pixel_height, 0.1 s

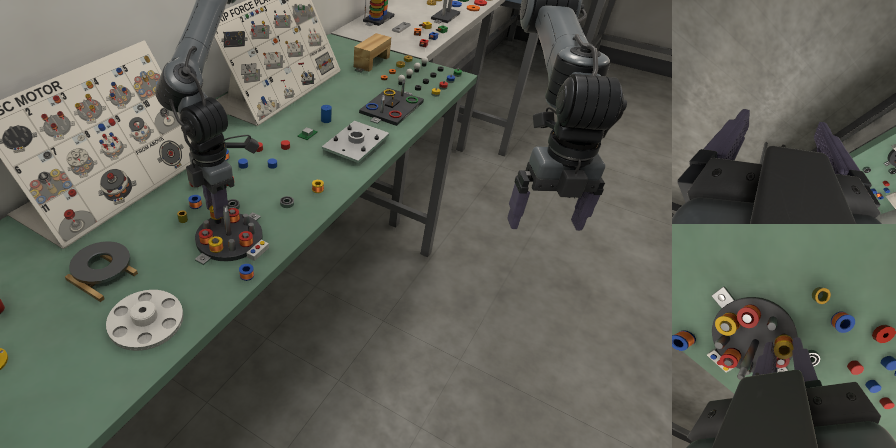R -231 736 902, 0 100 0, -60 0 80, 26. L 354 561 675, 0 100 0, -100 0 0, 94. Base. Camera 788, 2 65 76, 100 -3 0

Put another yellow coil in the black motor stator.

R216209045500500500494 L545218228 B500500500
